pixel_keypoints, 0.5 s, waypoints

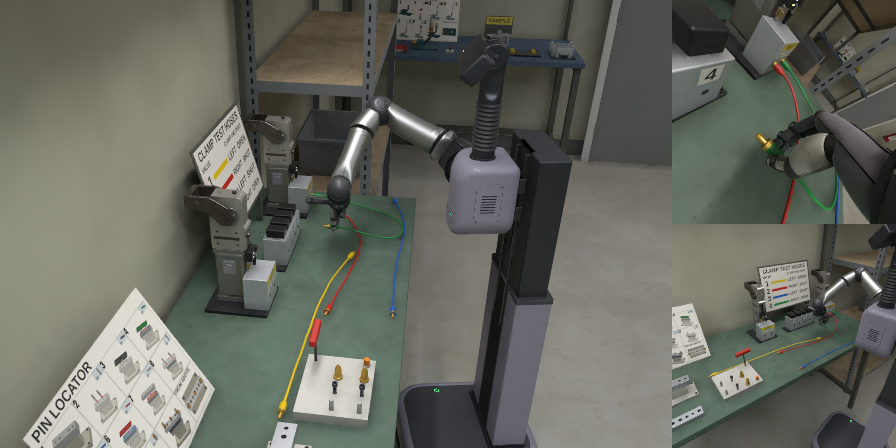R -6 4 2045, -9 87 48, 14 -47 87, 10, tips 12 26 105, 19 48 106, 6 49 104, -9 36 47. Base. Camera 1893, 1 -88 -48

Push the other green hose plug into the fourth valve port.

R479451505477505507479500502t504522492i498487495m499492496r500500500
